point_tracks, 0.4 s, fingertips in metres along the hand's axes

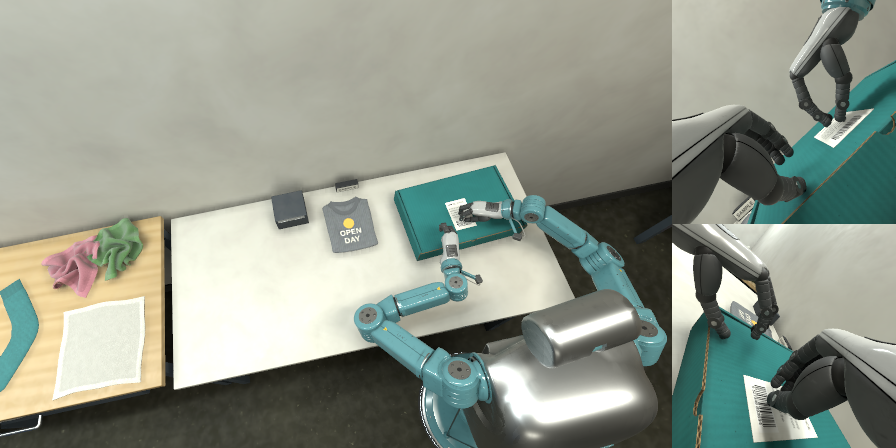R 453 -19 1360, -34 29 90, -89 -41 -21, 4, tips 15 37 124, 21 57 125, 4 56 125. L 375 41 1335, 1 -26 97, 7 96 26, 28, tips 15 -25 125, 21 -68 125, 4 -68 125. Base. Camera 1344, -5 -42 -90
0: (487.6, 206.4, 1.252)
1: (466.8, 218.9, 1.362)
2: (461.2, 216.1, 1.357)
3 thumb: (0.015, 0.037, 0.124)
4 index: (0.021, 0.057, 0.125)
5 middle: (0.004, 0.056, 0.125)
10: (453.7, 245.8, 1.219)
11: (443.6, 241.4, 1.341)
12: (443.7, 228.2, 1.329)
13 thumb: (0.015, -0.025, 0.125)
14 index: (0.021, -0.068, 0.125)
15 middle: (0.004, -0.068, 0.125)
base: (0.000, 0.000, 0.000)

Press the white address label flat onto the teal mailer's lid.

0: (486.9, 208.3, 1.261)
1: (466.3, 220.6, 1.371)
2: (460.7, 217.9, 1.366)
10: (453.6, 246.0, 1.221)
11: (443.5, 241.7, 1.343)
12: (443.6, 228.3, 1.331)
13 thumb: (0.015, -0.024, 0.125)
